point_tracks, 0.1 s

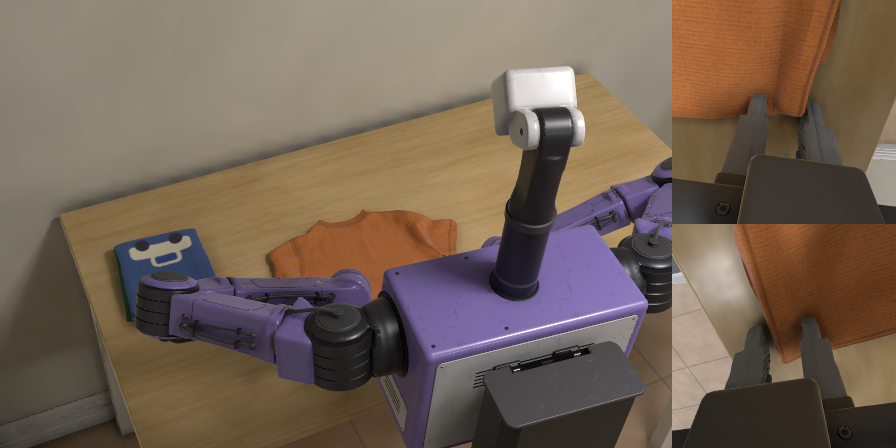R 296 211 1861, -3 71 70, -31 -68 67, 26. L 16 270 1790, -2 71 70, 31 67 -67, 26. Base. Camera 1466, 3 -71 -70
0: (496.3, 290.9, 1.776)
1: (492.1, 340.6, 1.845)
2: (482.3, 322.7, 1.876)
10: (345.6, 326.3, 1.706)
11: (347.3, 376.6, 1.775)
12: (339.7, 357.7, 1.805)
base: (0.000, 0.000, 0.000)

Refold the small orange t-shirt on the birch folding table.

0: (498.4, 295.0, 1.769)
1: (495.6, 347.5, 1.834)
2: (482.7, 324.1, 1.874)
10: (347.7, 330.0, 1.700)
11: (350.3, 383.7, 1.763)
12: (340.1, 358.4, 1.804)
